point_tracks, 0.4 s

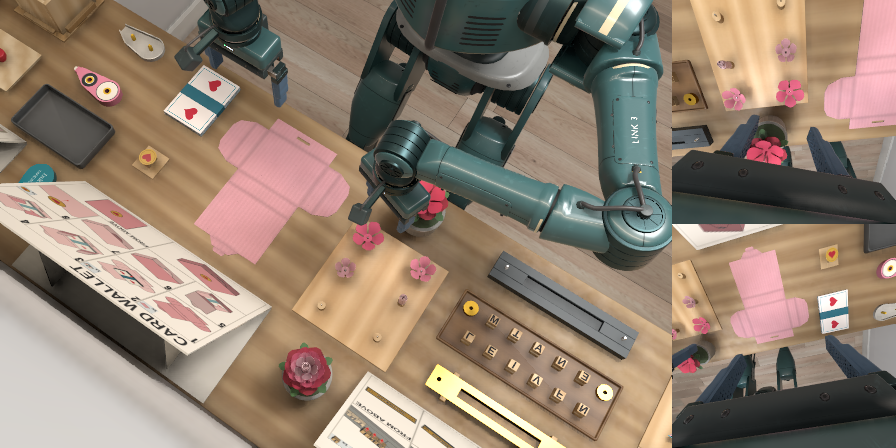R -134 -221 1011, -2 35 94, -83 -53 18, 110. L 85 -27 1075, -1 35 94, -60 -75 27, 67. Base. Camera 1120, 2 -35 -94
0: (237.3, 28.0, 0.899)
1: (281.7, 98.5, 0.999)
2: (212.8, 57.1, 1.023)
10: (394.8, 175.6, 0.963)
11: (371.1, 186.5, 1.087)
12: (404.6, 226.9, 1.064)
base: (0.000, 0.000, 0.000)

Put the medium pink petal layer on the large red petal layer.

0: (237.3, 28.0, 0.899)
1: (281.7, 98.5, 0.999)
2: (212.9, 57.1, 1.023)
10: (375.8, 193.4, 0.995)
11: (355.0, 201.9, 1.120)
12: (386.6, 241.8, 1.095)
